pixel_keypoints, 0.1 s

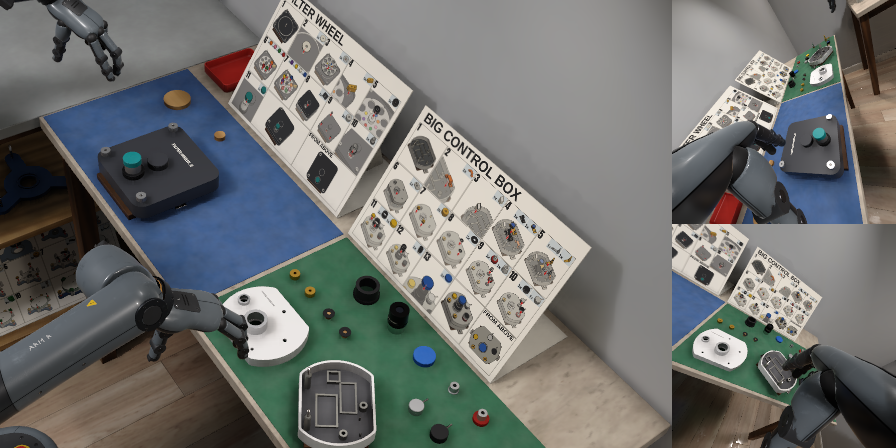R -202 172 1333, -8 70 71, 93 -20 30, 96, tips 17 -13 122, 29 106 123, 6 107 125, -18 107 121. L -483 -308 1789, -8 70 71, -95 -28 17, 96, tips 17 13 122, 29 -106 123, 6 -106 125, -13 -40 66. Base. Camera 2180, 8 -70 -71

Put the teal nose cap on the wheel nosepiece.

done
